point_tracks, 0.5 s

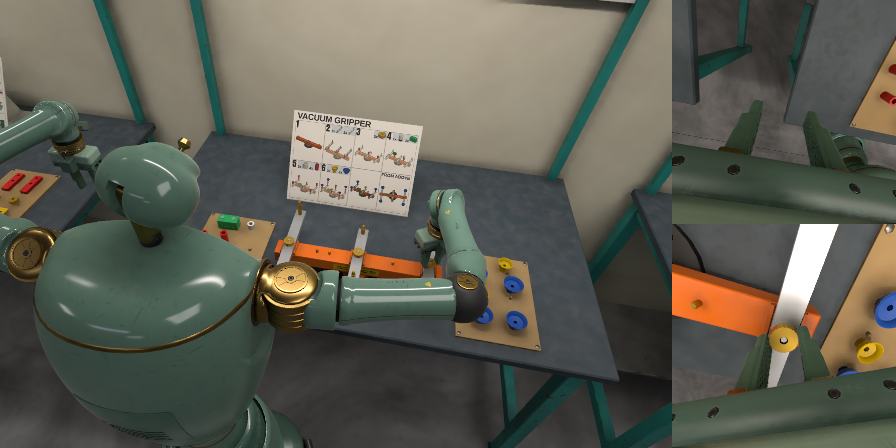R 260 101 1163, -3 69 72, 94 -22 24, 29. L -662 -105 1151, -3 69 72, 98 15 -11, 45. Base. Camera 1019, 3 -69 -72
0: (438.9, 230.1, 1.077)
1: (422.1, 262.2, 1.157)
2: (438.0, 257.9, 1.169)
10: (71.1, 147.8, 1.064)
11: (101.0, 185.7, 1.148)
12: (78.9, 182.4, 1.155)
base: (0.000, 0.000, 0.000)

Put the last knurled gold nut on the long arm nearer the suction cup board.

0: (438.8, 230.0, 1.078)
1: (419.1, 260.1, 1.163)
2: (440.8, 259.9, 1.165)
10: (71.3, 147.7, 1.064)
11: (101.1, 185.7, 1.148)
12: (79.0, 182.4, 1.155)
